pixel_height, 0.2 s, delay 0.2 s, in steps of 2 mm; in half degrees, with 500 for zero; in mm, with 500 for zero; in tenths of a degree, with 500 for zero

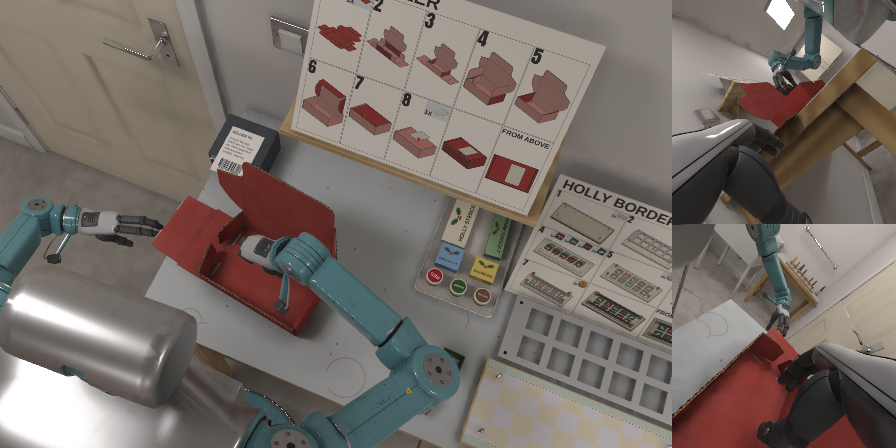R -134 1313 463, 6 100 7, -84 1 54, 53, tips 15 13 124, 22 80 125, 4 81 125. L -433 1480 588, 71 71 -2, -71 71 3, 96, tips 15 13 123, 21 -106 124, 4 -106 125. Base. Camera 2281, 0 92 39, 100 0 0

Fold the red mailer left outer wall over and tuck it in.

R232242484493500504501t500500500i500500500m500500500 L149234400500503500500t500500500i500500500m500500500 B500500500
